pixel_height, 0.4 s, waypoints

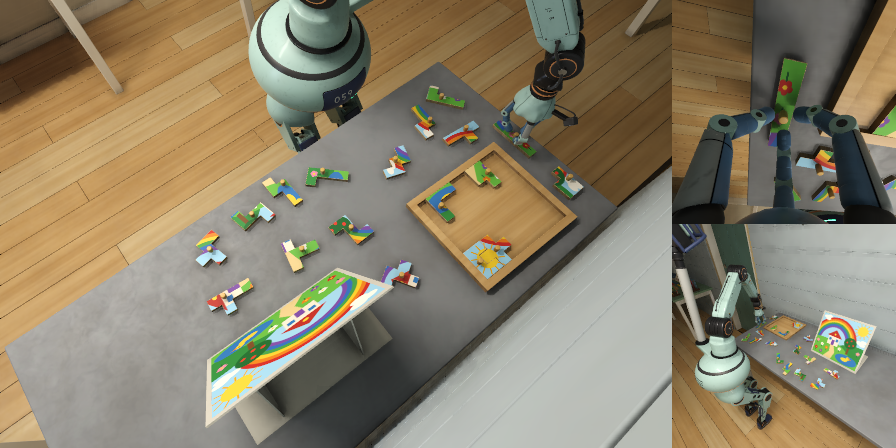R 448 898 674, -1 100 0, -95 -1 -32, 26, tips 0 -21 147, 18 10 146, -18 10 147. Base. Camera 932, -2 91 42, 100 2 0

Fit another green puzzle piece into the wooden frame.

R516132029500500500498t500502500i498499500m502499500 B500500500
